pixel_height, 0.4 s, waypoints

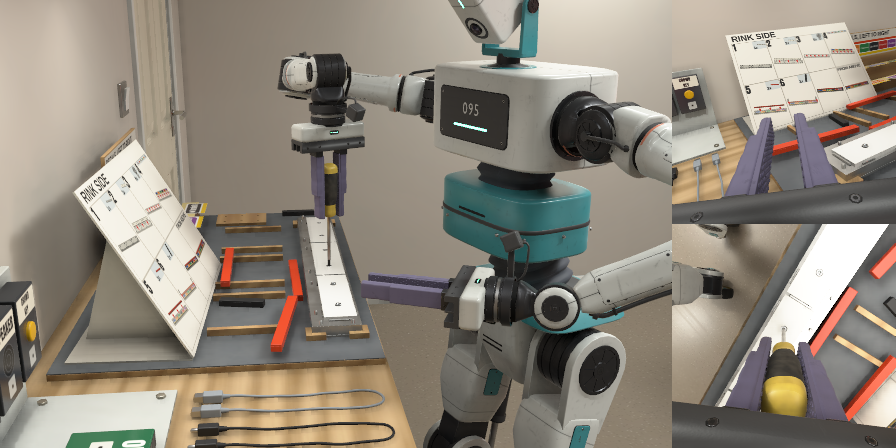R -17 382 1392, 0 100 0, -88 0 -47, 29. L 50 401 1045, -94 0 34, 34 0 94, 24. Base. Camera 531, 0 28 96, 100 1 0

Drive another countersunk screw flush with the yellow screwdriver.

R326211147500600500490 L372285130 B500500500
